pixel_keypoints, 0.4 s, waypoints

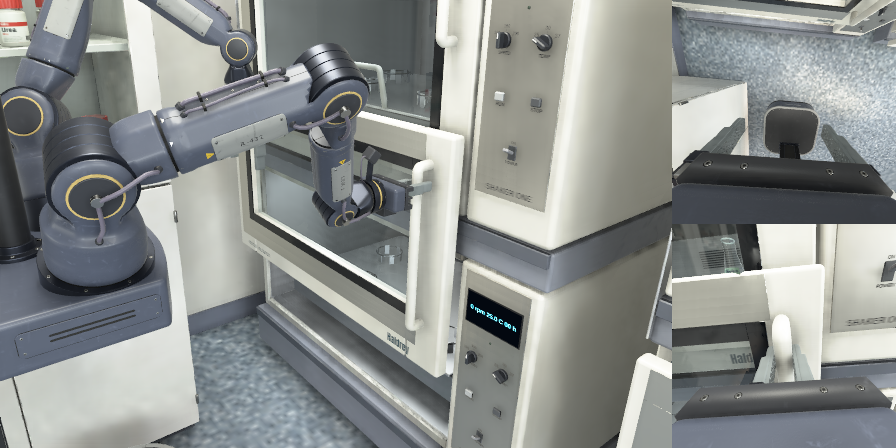R 178 -82 1190, 81 -20 55, 59 30 -75, 22. L -190 -141 1200, 0 93 37, 59 30 -75, 110. Camera 1291, 0 -93 -37

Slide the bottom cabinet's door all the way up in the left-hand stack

R542389466584375460591377473 L406314500425410500396390500
